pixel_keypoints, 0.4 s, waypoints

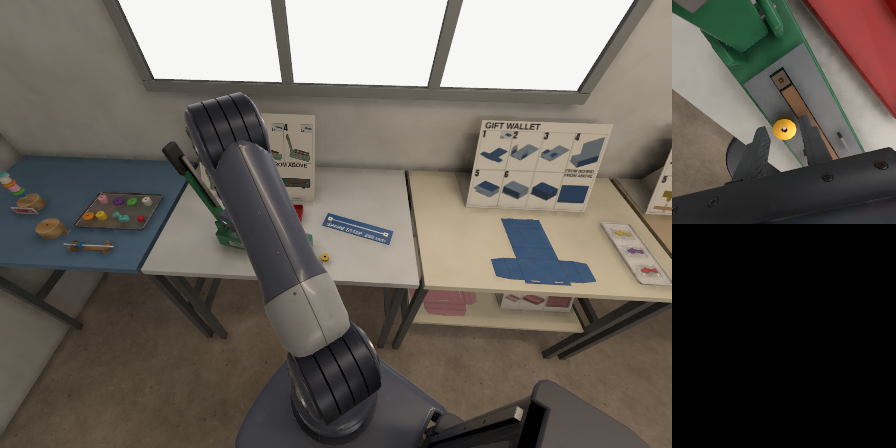R -269 26 908, 0 64 77, 53 -65 54, 35. Base. Camera 1551, 0 -64 -77

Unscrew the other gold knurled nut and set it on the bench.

R402472503 B500500500
